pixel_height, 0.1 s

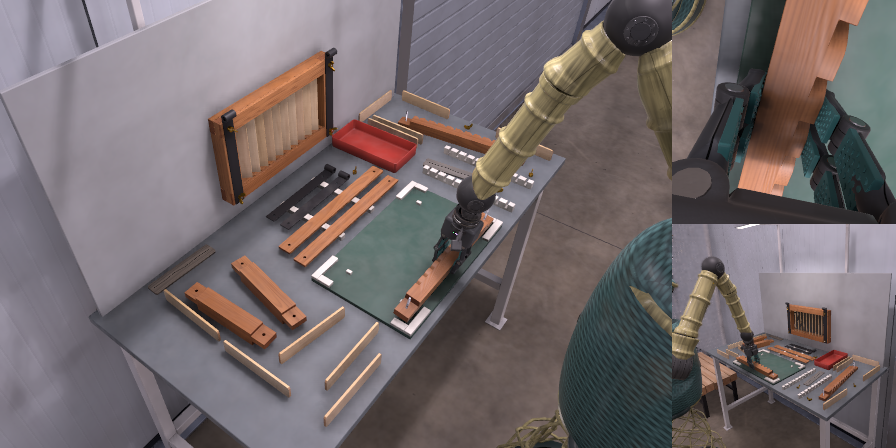R 284 1084 1013, -12 99 7, -78 -14 61, 40. Base. Camera 1127, 0 69 72, 100 0 0

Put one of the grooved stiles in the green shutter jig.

R449257040501500500490 B500500500
